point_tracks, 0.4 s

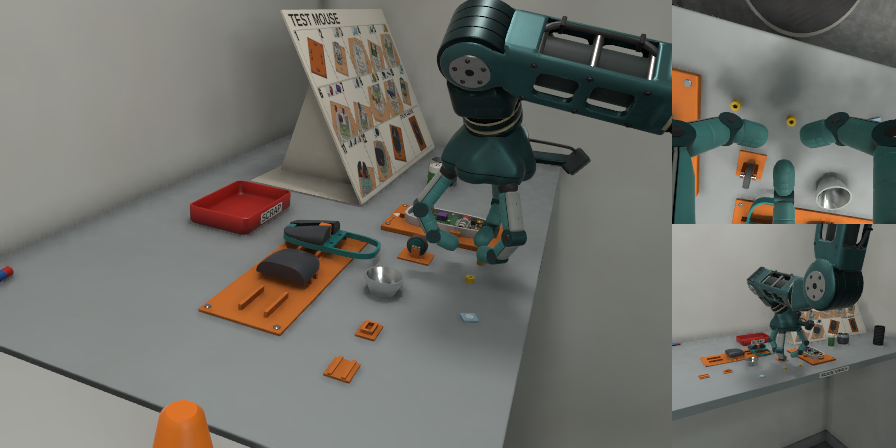R 155 33 680, -8 92 37, -61 25 -75, 30, tips 0 -23 137, 20 12 137, -21 12 136. Base. Camera 307, 8 -92 -38
0: (489.0, 150.3, 0.635)
1: (479.6, 245.5, 0.699)
2: (460.1, 258.0, 0.661)
3: (0.000, -0.023, 0.137)
4: (0.020, 0.012, 0.137)
5: (-0.021, 0.012, 0.136)
base: (0.000, 0.000, 0.000)

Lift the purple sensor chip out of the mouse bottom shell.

0: (485.7, 126.0, 0.653)
1: (473.1, 219.9, 0.719)
2: (461.1, 233.0, 0.677)
4: (0.021, 0.012, 0.137)
